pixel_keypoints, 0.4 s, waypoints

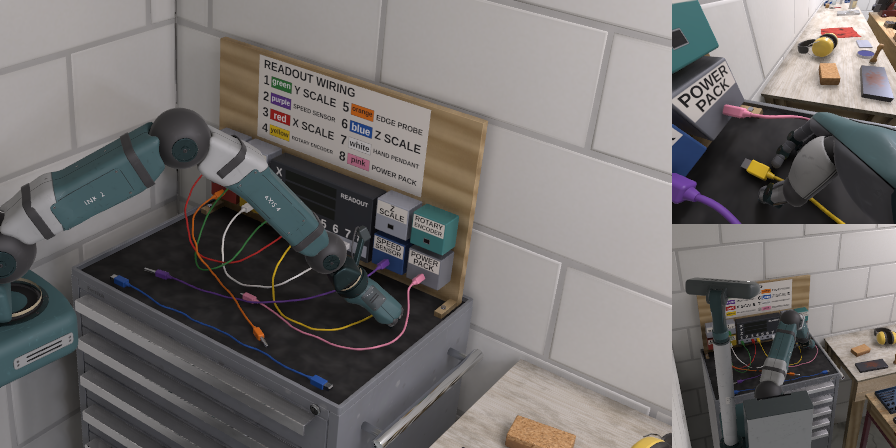R 100 180 2007, 12 34 93, 73 60 -32, 20, tips 15 7 124, 21 43 118, 5 40 64. Base. Camera 1118, 6 -87 -48

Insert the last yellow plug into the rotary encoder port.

R549607504545620505562642504t500500500i500500500m500500501
